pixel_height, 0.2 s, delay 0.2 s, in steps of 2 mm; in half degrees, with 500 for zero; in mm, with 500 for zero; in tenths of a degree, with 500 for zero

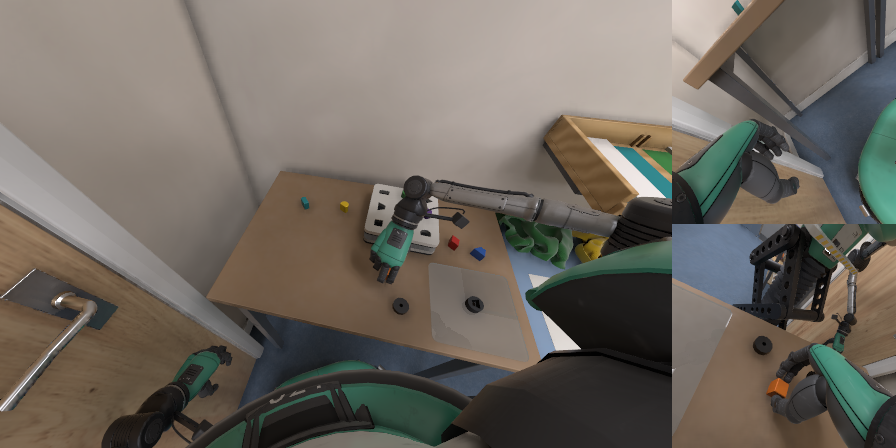R 147 521 267, 0 100 0, -51 0 -86, 25, tips 15 27 124, 24 67 125, 6 68 125, -10 40 66, -22 39 60. L -289 708 62, -1 100 0, -21 -1 -98, 40, tips 15 -19 125, 21 -74 125, 4 -74 125, -12 -75 122, -27 -77 109. Base. Camera 1352, 1 78 63, 100 -2 0

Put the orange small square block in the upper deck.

R389270417500499500478t502520493i498491497m499491497r500501498l501500499 L219373322t501500499i500500500m500499500r500500500l500500500
